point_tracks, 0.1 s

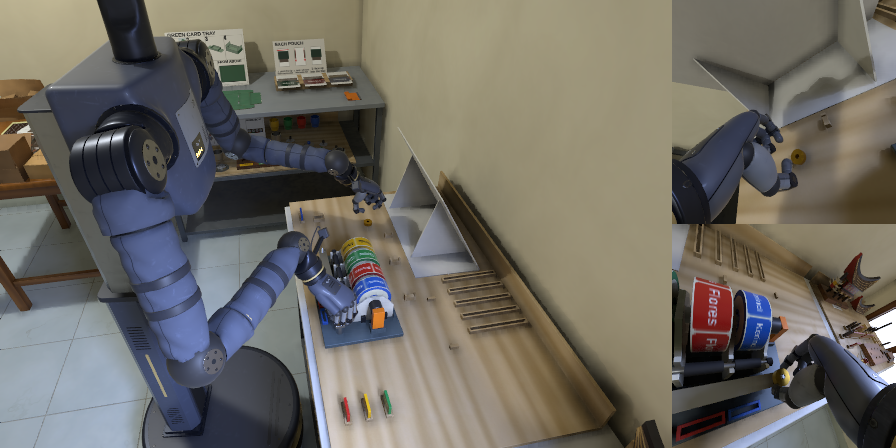R 9 225 1030, 1 78 62, 89 28 -36, 14, tips 14 27 125, 15 66 125, 7 45 70, -10 41 62, -21 40 56. L 104 -40 1378, 0 79 62, -92 24 -30, 16, tips 17 -25 106, 17 -68 107, 6 -44 74, -10 -41 66, -21 -39 59. Base. Camera 891, -1 -79 -62
0: (338.8, 281.8, 0.955)
1: (332.7, 314.2, 1.036)
2: (345.2, 319.2, 1.024)
3: (0.014, 0.027, 0.125)
4: (0.015, 0.066, 0.125)
5: (0.007, 0.045, 0.070)
6: (-0.010, 0.041, 0.062)
7: (-0.021, 0.040, 0.056)
10: (369.0, 178.8, 1.304)
11: (362.3, 211.8, 1.373)
12: (372.2, 209.3, 1.384)
13: (0.017, -0.025, 0.106)
14: (0.017, -0.068, 0.107)
15: (0.006, -0.044, 0.074)
16: (-0.010, -0.041, 0.066)
17: (-0.021, -0.039, 0.059)
base: (0.000, 0.000, 0.000)

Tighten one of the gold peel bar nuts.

0: (338.9, 281.8, 0.955)
1: (331.9, 313.8, 1.037)
2: (346.2, 319.6, 1.023)
3: (0.010, 0.024, 0.125)
4: (0.019, 0.070, 0.125)
5: (0.007, 0.045, 0.069)
6: (-0.010, 0.041, 0.061)
10: (369.0, 178.8, 1.304)
11: (362.2, 211.9, 1.373)
12: (372.3, 209.3, 1.384)
14: (0.017, -0.068, 0.108)
15: (0.006, -0.044, 0.073)
